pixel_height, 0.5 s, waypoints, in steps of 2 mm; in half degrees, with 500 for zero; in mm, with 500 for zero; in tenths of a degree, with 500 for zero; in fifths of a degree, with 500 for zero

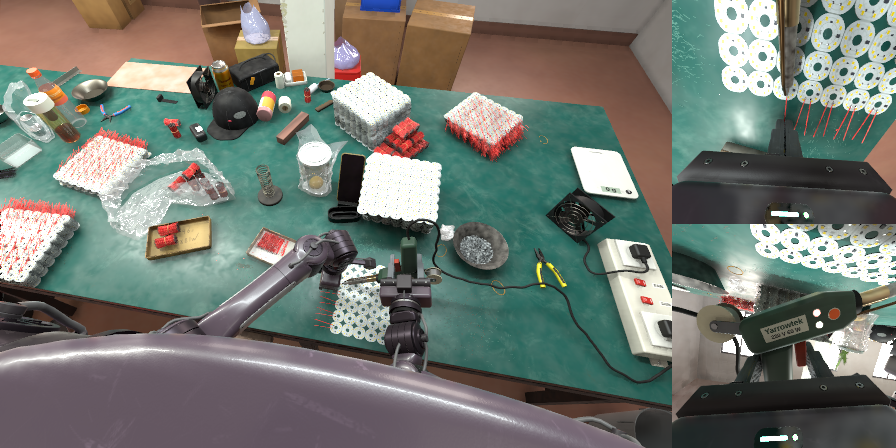R 174 688 322, 17 23 96, -96 26 11, 54. L -26 799 313, -16 99 3, -13 1 -99, 0. Base. Head 12 58. Camera 1567, 0 85 53, 100 0 0

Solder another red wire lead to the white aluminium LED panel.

R405260438500500500491 L326280384500500500499 B500500500 E500500
